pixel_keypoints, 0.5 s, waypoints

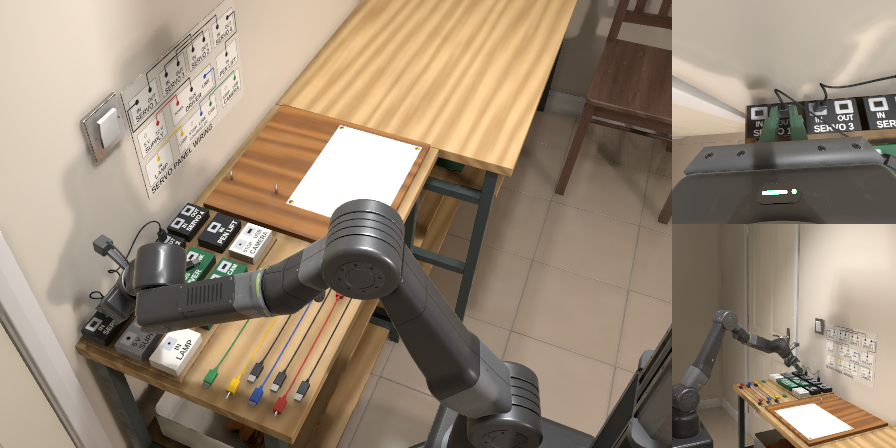R -410 144 1225, -60 33 73, 40 -67 63, 14. Base. Camera 1045, 1 -69 -72

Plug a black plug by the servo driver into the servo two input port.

R301587488271628489285600493 B500500500
